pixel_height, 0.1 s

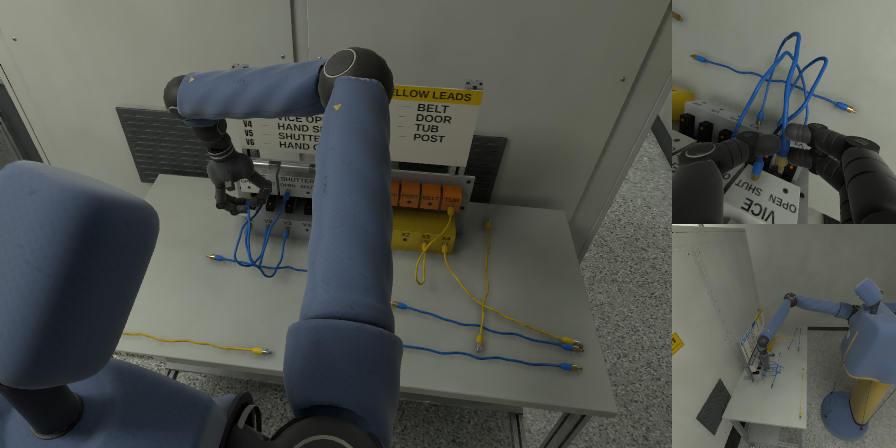R -224 903 972, 22 97 4, -97 22 -10, 4, tips 0 -15 157, 15 9 161, -15 14 160. Base. Camera 1073, 0 71 71, 100 0 0

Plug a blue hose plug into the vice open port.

R243202158501522498496t500518489i500482489m500485492 B500500500
